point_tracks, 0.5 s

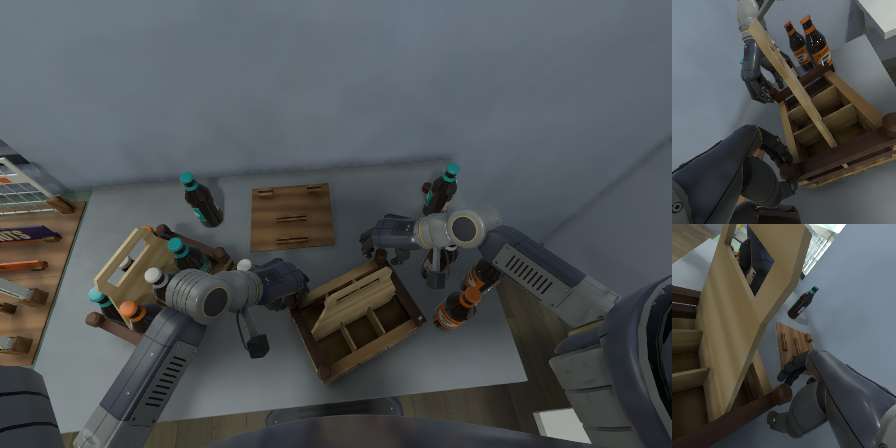R 101 70 728, -7 47 88, -93 -36 12, 42, tips 15 16 125, 24 73 125, 7 73 125, -10 41 65, -22 40 59. L -94 155 674, 0 50 87, -79 53 -30, 20, tips 15 -28 125, 24 -63 126, 6 -63 125, -10 -43 56, -22 -42 51. Base. Head -6 60. Camera 774, 0 -50 -87
0: (393.1, 230.3, 0.622)
1: (394.0, 259.8, 0.724)
2: (367.7, 249.4, 0.731)
3: (0.015, 0.016, 0.125)
4: (0.024, 0.073, 0.125)
5: (0.007, 0.073, 0.125)
6: (-0.010, 0.041, 0.065)
7: (-0.022, 0.040, 0.059)
10: (280.7, 278.0, 0.570)
11: (281.0, 304.5, 0.668)
12: (297.3, 292.8, 0.680)
13: (0.015, -0.028, 0.125)
14: (0.024, -0.063, 0.126)
15: (0.006, -0.063, 0.125)
16: (-0.010, -0.043, 0.056)
17: (-0.022, -0.042, 0.051)
base: (0.000, 0.000, 0.000)
head: (-0.100, 1.050)

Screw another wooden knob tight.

0: (391.1, 228.0, 0.623)
1: (393.9, 254.6, 0.728)
2: (367.8, 253.0, 0.727)
3: (0.015, 0.020, 0.125)
6: (-0.010, 0.040, 0.066)
7: (-0.021, 0.039, 0.060)
10: (280.5, 277.8, 0.569)
11: (284.0, 302.1, 0.670)
12: (294.2, 294.8, 0.677)
13: (0.017, -0.040, 0.122)
14: (0.022, -0.053, 0.123)
15: (0.006, -0.058, 0.123)
16: (-0.011, -0.042, 0.056)
17: (-0.021, -0.041, 0.052)
head: (-0.102, 1.049)
